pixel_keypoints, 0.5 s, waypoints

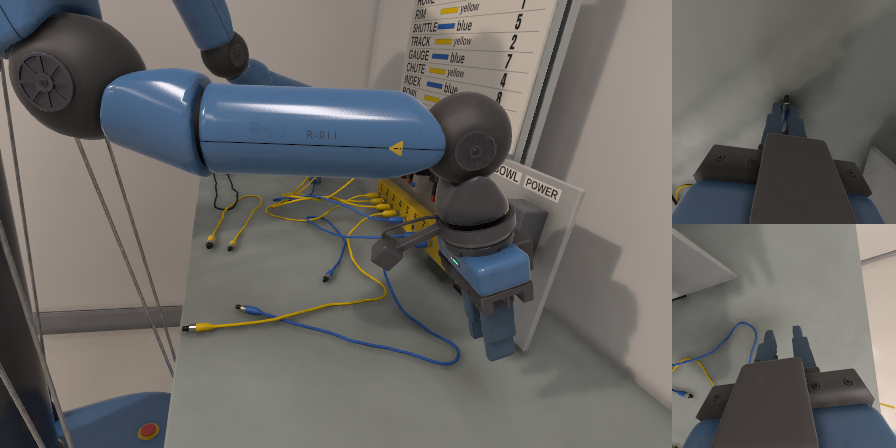R 167 121 440, 27 86 43, 17 39 -90, 25. L -62 -136 1225, -11 84 53, 99 11 4, 11. Base. Camera 362, 12 -92 -38

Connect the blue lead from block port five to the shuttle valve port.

R640525500 L475316435477380435471378440 B500500500
